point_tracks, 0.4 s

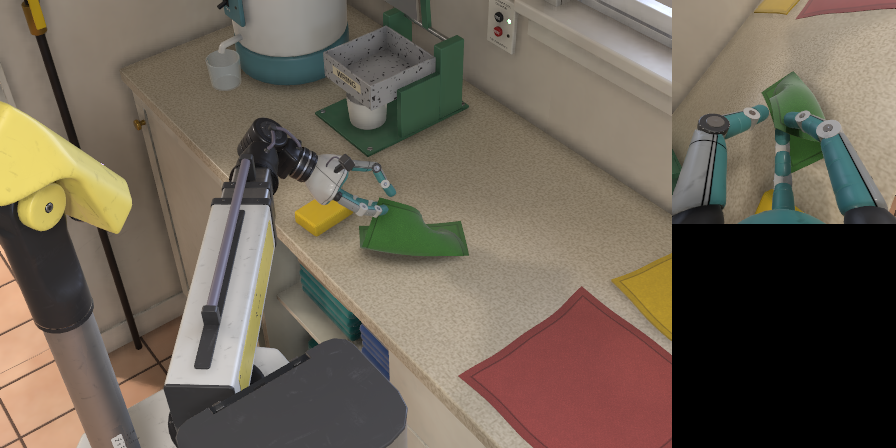R 82 -35 1695, 86 43 27, -47 87 12, 15, tips 0 -28 147, 8 4 146, -8 3 146. Camera 2114, -6 -74 -67
0: (323.1, 174.8, 1.663)
1: (384.2, 195.6, 1.693)
2: (375.1, 212.3, 1.698)
3: (0.000, -0.028, 0.147)
4: (0.008, 0.004, 0.146)
5: (-0.008, 0.003, 0.146)

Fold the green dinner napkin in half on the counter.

0: (321.2, 179.8, 1.674)
1: (376.4, 204.8, 1.722)
2: (367.9, 219.4, 1.720)
3: (0.000, -0.029, 0.147)
4: (0.006, 0.003, 0.145)
5: (-0.005, 0.003, 0.145)
